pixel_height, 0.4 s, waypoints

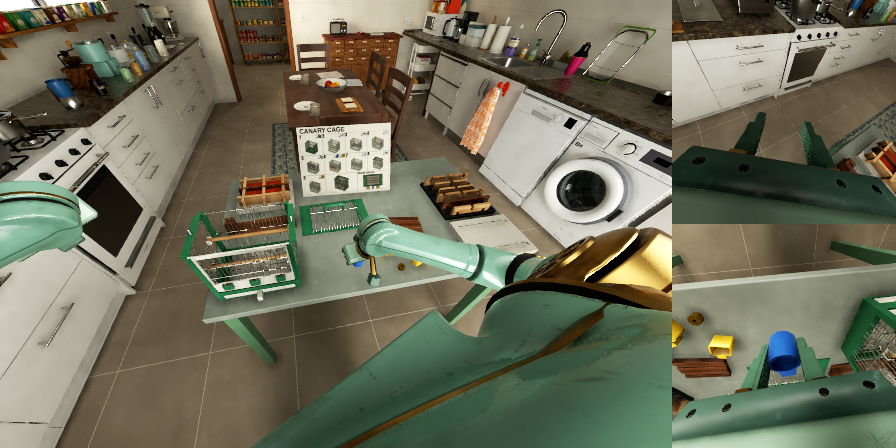R 65 567 381, -12 93 34, -94 0 -33, 35. L -533 322 277, -73 57 38, 46 -1 89, 50. Base. Head -33 47. Camera 695, 0 74 68, 100 0 0

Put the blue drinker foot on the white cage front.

R357257129500500500490 L054230374 B511580462
